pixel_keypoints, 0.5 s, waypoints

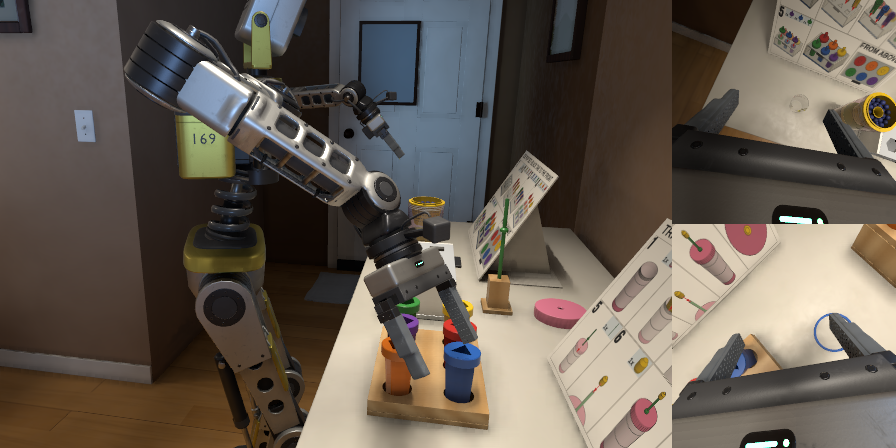R 133 154 642, 42 89 -17, -66 17 -73, 110. L 180 -215 1522, 64 75 19, -3 28 -96, 110. Base. Camera 1274, 1 -96 -27

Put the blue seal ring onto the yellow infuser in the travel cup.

R535620479605746439515790492 L535341500 B500500500
